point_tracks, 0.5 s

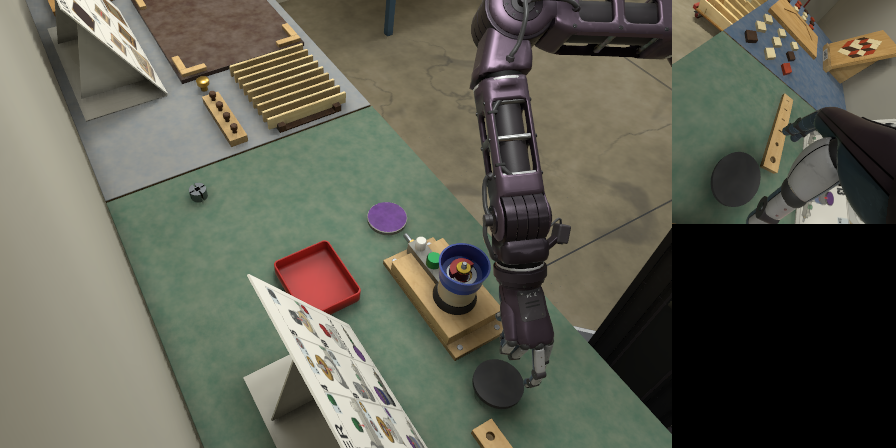R 253 172 800, -8 61 79, 28 77 -57, 81, tips 13 -11 103, 20 88 105, 5 89 105, -8 34 54, -18 33 50. Base. Camera 861, 0 -63 -78
0: (548.4, 302.6, 0.705)
1: (500.2, 314.8, 0.829)
2: (533.2, 379.3, 0.771)
3: (0.013, -0.011, 0.103)
4: (0.020, 0.088, 0.105)
5: (0.005, 0.089, 0.105)
6: (-0.008, 0.034, 0.054)
7: (-0.018, 0.033, 0.050)
base: (0.000, 0.000, 0.000)

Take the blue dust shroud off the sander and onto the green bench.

0: (522.2, 242.4, 0.712)
1: (493.6, 262.6, 0.838)
2: (500.1, 324.0, 0.777)
4: (0.020, 0.089, 0.104)
5: (0.005, 0.090, 0.105)
6: (-0.008, 0.034, 0.056)
